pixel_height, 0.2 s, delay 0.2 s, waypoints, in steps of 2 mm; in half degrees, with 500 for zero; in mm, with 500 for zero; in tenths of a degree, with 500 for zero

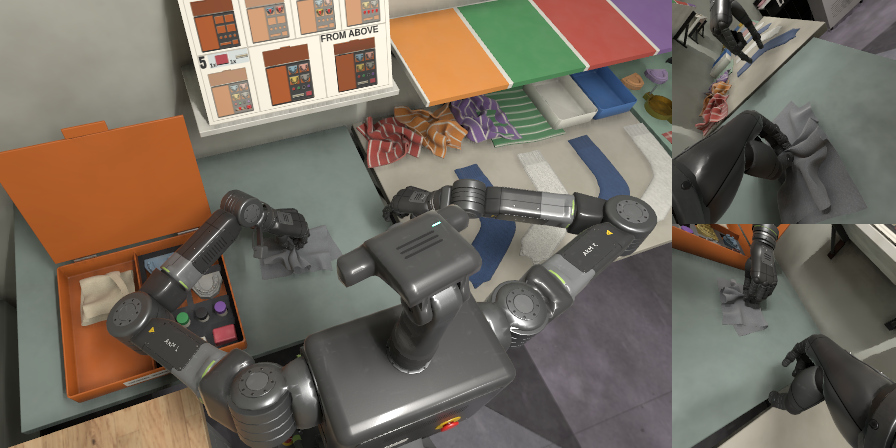R 224 998 602, -6 100 3, -86 -7 50, 28, tips 15 17 125, 15 76 125, 6 43 74, -10 40 66, -21 40 59. L -36 1070 570, 1 100 1, -96 2 -27, 1, tips 16 -40 123, 20 -56 125, 4 -56 125, -12 -52 122, -28 -54 109. Base. Camera 1901, 6 86 51, 100 -7 0

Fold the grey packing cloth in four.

R398223452500500500499t500500500i501499500m500500500r500500499l500500500 L292242424500500500499t501485494i500509497m500504498r500499500l500499500 B499500500
